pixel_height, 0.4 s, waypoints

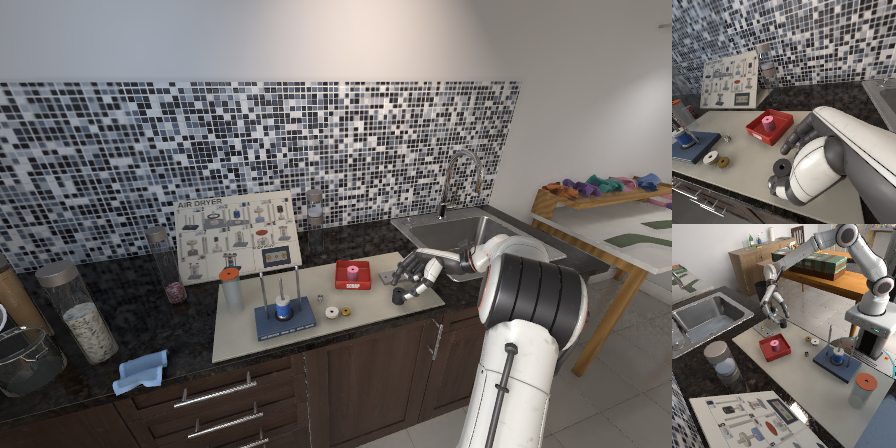R 200 563 665, -68 70 -23, -31 0 95, 26, tips 22 33 177, 22 100 178, 9 62 105, -14 57 94, -30 55 85. Camera 618, 0 46 89, 100 0 0

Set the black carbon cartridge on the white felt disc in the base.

R400291036500500500499t500500500i500500500m500500500r500500499l500500500
